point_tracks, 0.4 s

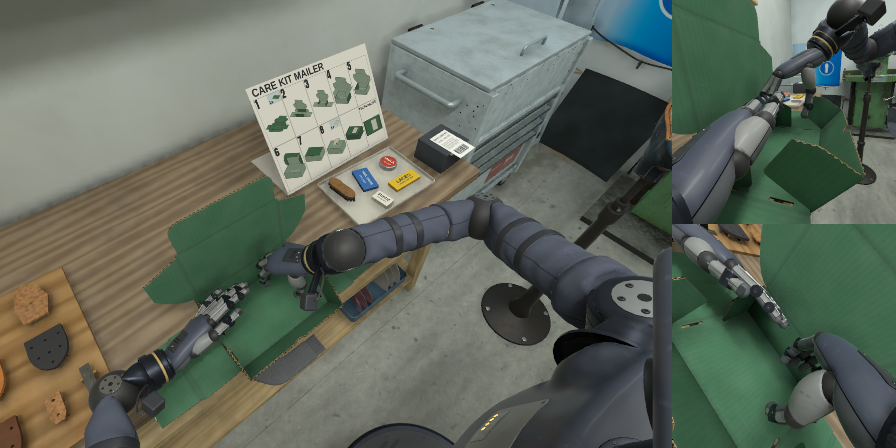R -113 135 771, -12 60 79, -92 -36 13, 56, tips 15 16 125, 21 85 126, 4 89 125, -13 89 121, -27 89 109. L -191 231 722, 71 27 65, -21 96 -18, 30, tips 55 -104 74, 27 -143 97, 4 -153 102, -17 -145 98, -40 -129 75. Base. Camera 1578, 4 -63 -78
0: (283.0, 256.4, 0.676)
1: (298.7, 293.0, 0.765)
2: (266.5, 279.4, 0.776)
3: (0.015, 0.016, 0.125)
4: (0.021, 0.085, 0.126)
5: (0.004, 0.089, 0.125)
6: (-0.013, 0.089, 0.121)
7: (-0.027, 0.089, 0.109)
10: (180.7, 333.9, 0.644)
11: (236.8, 350.9, 0.718)
12: (243.1, 325.7, 0.726)
13: (0.055, -0.104, 0.074)
14: (0.027, -0.143, 0.097)
15: (0.004, -0.153, 0.102)
16: (-0.017, -0.145, 0.098)
17: (-0.040, -0.129, 0.075)
base: (0.000, 0.000, 0.000)

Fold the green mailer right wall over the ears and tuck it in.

0: (286.8, 246.8, 0.621)
1: (289.0, 282.7, 0.718)
2: (256.9, 269.6, 0.710)
3: (0.016, 0.022, 0.124)
4: (0.021, 0.079, 0.126)
5: (0.004, 0.085, 0.125)
6: (-0.013, 0.081, 0.121)
7: (-0.028, 0.084, 0.109)
10: (180.5, 335.5, 0.663)
11: (237.2, 353.6, 0.727)
12: (242.9, 328.5, 0.739)
13: (0.055, -0.104, 0.075)
17: (-0.049, -0.123, 0.080)
